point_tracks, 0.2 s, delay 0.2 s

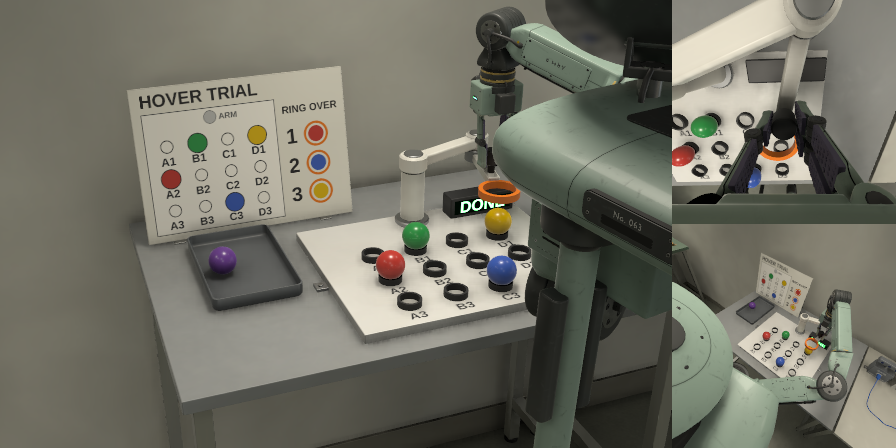R 298 -130 1665, 1 90 44, 96 -14 26, 27. Base. Camera 789, -2 -89 -45
0: (495.2, 94.9, 1.612)
1: (479.8, 156.7, 1.659)
2: (501.9, 153.8, 1.671)
base: (0.000, 0.000, 0.000)

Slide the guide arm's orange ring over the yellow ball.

0: (495.2, 94.9, 1.612)
1: (474.9, 157.3, 1.656)
2: (506.7, 153.1, 1.674)
